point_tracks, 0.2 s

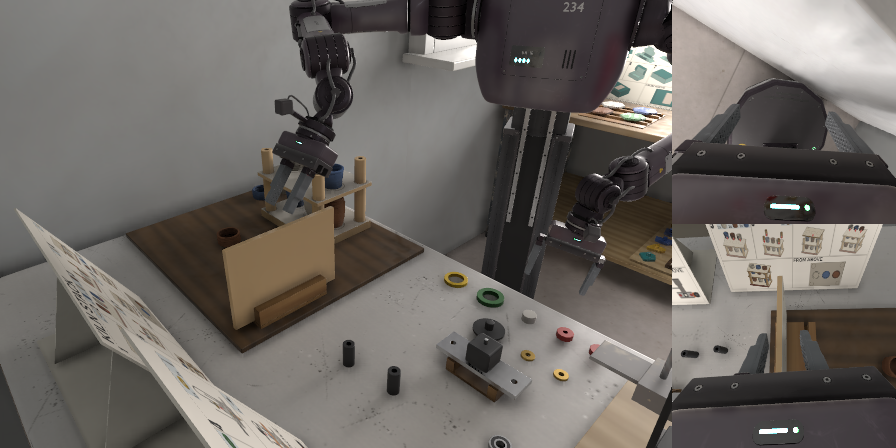R -98 -40 867, -44 90 -2, -71 -34 62, 40. L 491 122 1086, -25 89 37, -90 -36 25, 110. Base. Camera 1322, -1 -87 -49
0: (309.9, 140.8, 0.870)
1: (291.1, 206.1, 0.849)
2: (269.6, 195.8, 0.886)
10: (578.3, 230.0, 1.041)
11: (525.8, 266.6, 1.102)
12: (584.7, 289.1, 1.069)
base: (0.000, 0.000, 0.000)

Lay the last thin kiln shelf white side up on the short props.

0: (308.9, 147.0, 0.854)
1: (286.9, 213.0, 0.835)
2: (266.9, 201.5, 0.874)
10: (578.2, 229.8, 1.042)
11: (525.8, 266.4, 1.103)
12: (584.7, 288.9, 1.070)
